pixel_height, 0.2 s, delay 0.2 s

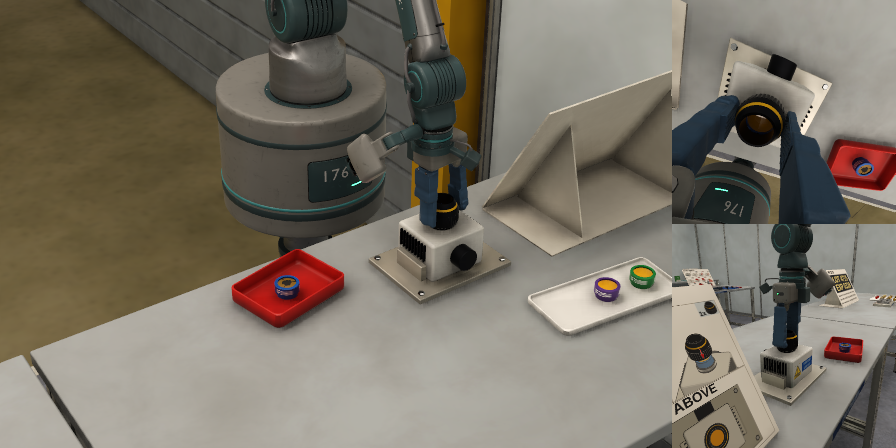R 145 971 1530, 0 100 -1, -78 0 -63, 55. Base. Camera 1082, -1 54 84, 100 1 0

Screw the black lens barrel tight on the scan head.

R426215111500499501514 B500500500
